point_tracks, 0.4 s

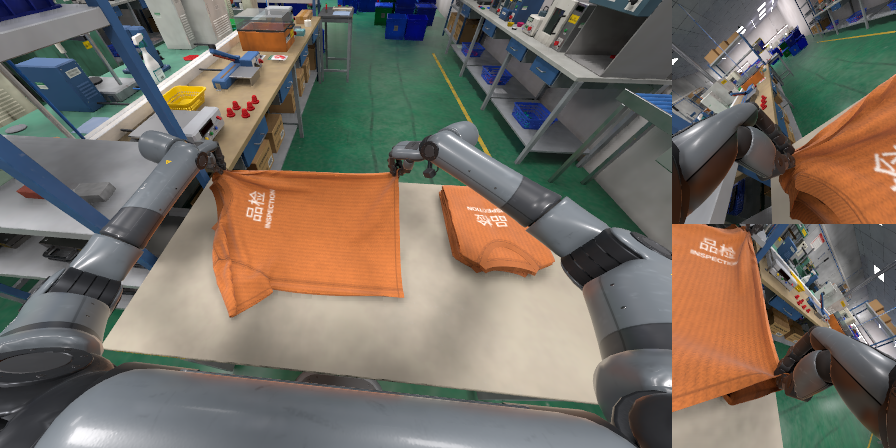R 197 -168 728, 2 41 91, -77 -57 28, 0, tips 15 41 122, 24 50 124, 6 52 123, -13 47 121. L -386 -191 752, 2 42 91, -6 90 -42, 0, tips 17 -34 123, 24 -48 124, 6 -49 125, -13 -48 121. Base. Head 5 52. Camera 657, 0 -61 -79
0: (405.3, 144.4, 0.618)
1: (398.2, 172.9, 0.725)
2: (393.0, 169.7, 0.730)
3: (0.015, 0.041, 0.122)
4: (0.024, 0.050, 0.124)
5: (0.006, 0.052, 0.123)
6: (-0.013, 0.047, 0.121)
10: (199.9, 139.0, 0.644)
11: (219.2, 168.6, 0.748)
12: (220.8, 163.9, 0.756)
13: (0.017, -0.034, 0.123)
14: (0.024, -0.048, 0.124)
15: (0.006, -0.049, 0.125)
16: (-0.013, -0.048, 0.121)
base: (0.000, 0.000, 0.000)
head: (0.088, 0.909)

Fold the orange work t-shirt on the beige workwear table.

0: (413.4, 132.3, 0.589)
1: (404.5, 162.6, 0.698)
2: (399.1, 159.3, 0.703)
3: (0.020, 0.065, 0.111)
4: (0.023, 0.035, 0.117)
5: (0.006, 0.044, 0.120)
10: (197.0, 127.5, 0.614)
11: (218.3, 158.4, 0.722)
12: (219.8, 153.4, 0.729)
13: (0.021, -0.063, 0.111)
14: (0.023, -0.031, 0.115)
15: (0.006, -0.039, 0.119)
head: (0.086, 0.908)
